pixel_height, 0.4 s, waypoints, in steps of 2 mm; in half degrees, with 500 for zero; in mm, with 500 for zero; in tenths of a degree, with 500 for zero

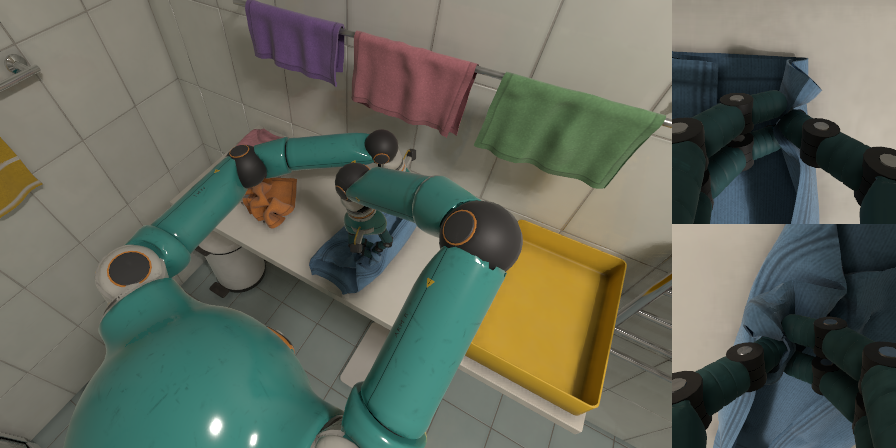R 68 743 495, 20 98 1, -95 19 24, 0, tips 0 -7 143, 12 6 145, -12 5 145. L 180 758 644, 41 91 9, 74 -27 -62, 0, tips 0 6 144, 12 -7 145, -12 -7 145. Base. Camera 1667, -2 79 61, 100 2 0

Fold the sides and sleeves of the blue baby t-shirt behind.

R360243459502511497501t500507496i500494497m500493497 L406201453497500495501t500493496i500507497m500508497 B500499500
